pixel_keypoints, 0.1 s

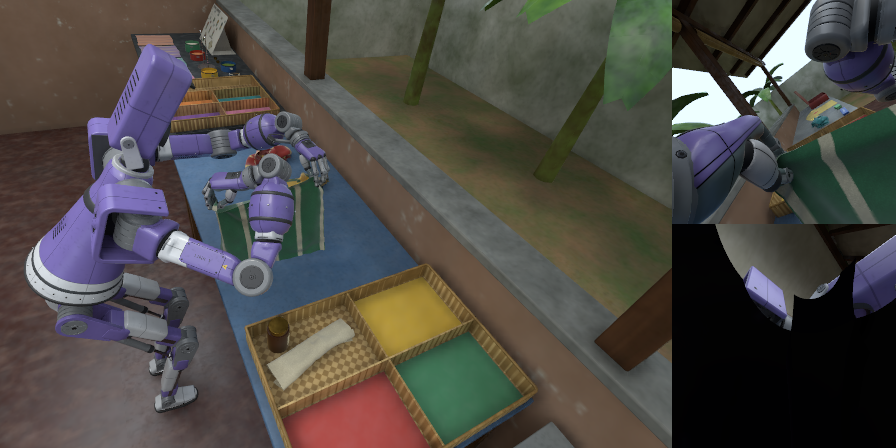R -347 -50 1056, -48 65 59, -87 -38 -30, 0, tips 14 42 122, 21 56 125, 4 55 124, -13 52 122. L -61 -133 1179, 22 93 29, -59 -11 80, 0, tips 15 -40 124, 21 -53 126, 4 -51 124, -12 -47 122. Base. Camera 1025, 11 -74 -66

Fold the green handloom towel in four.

R390433521383480519376477519t502508497i500493497m500499500r500500500 L470388515477442517481442518t501488496i499510496m500503499r500500500
